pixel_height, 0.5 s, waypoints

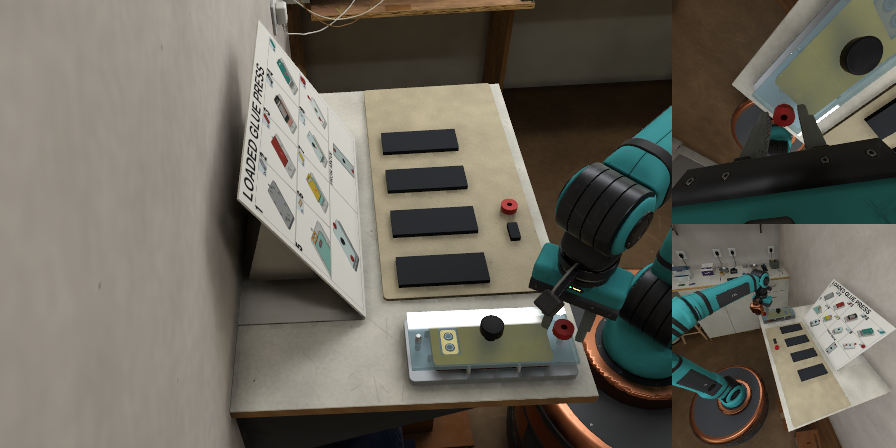R 271 774 529, 0 100 0, -86 0 51, 35. Camera 832, -4 73 69, 100 5 0

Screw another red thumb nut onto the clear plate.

R552270087500449500503
